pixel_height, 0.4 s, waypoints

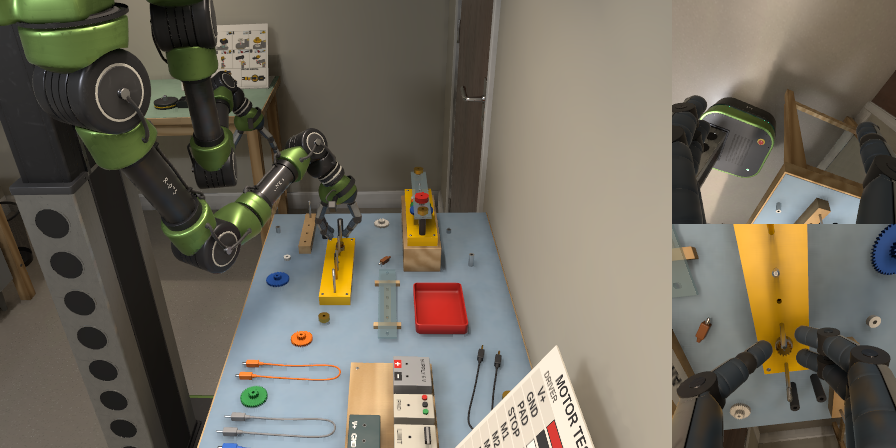R -35 753 1226, -5 100 3, -100 -5 8, 20, tips 0 -19 146, 12 18 147, -12 18 146. L -296 737 1673, -1 100 -1, 96 1 26, 126, tips 0 75 145, 12 -74 147, -12 -74 147. Base. Camera 851, -3 51 86, 100 5 0

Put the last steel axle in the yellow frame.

R329210129500485498501t500500500i500500500m500500500 L252154115500500500500 B500500500
